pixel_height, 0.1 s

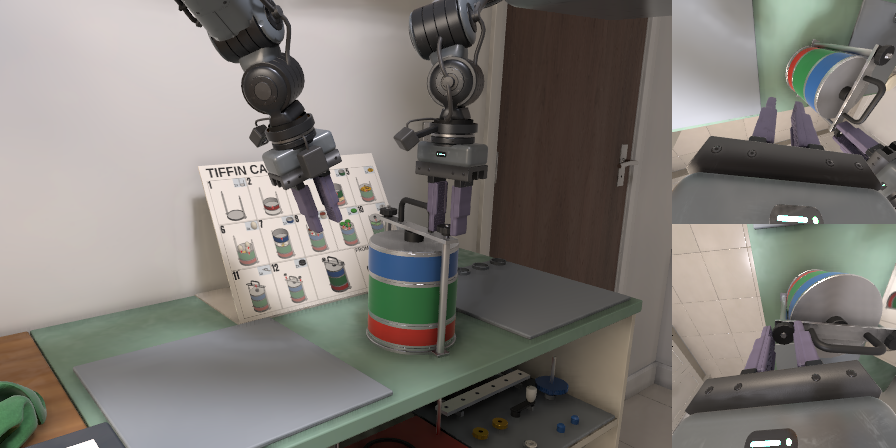R 170 202 871, 0 100 0, -68 0 73, 29. L -16 191 856, 33 93 18, 81 -38 45, 24. Base. Camera 414, 0 23 97, 100 -1 0

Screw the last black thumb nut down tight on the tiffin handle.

R446225209499549500471 L323217223500500500500 B500500500
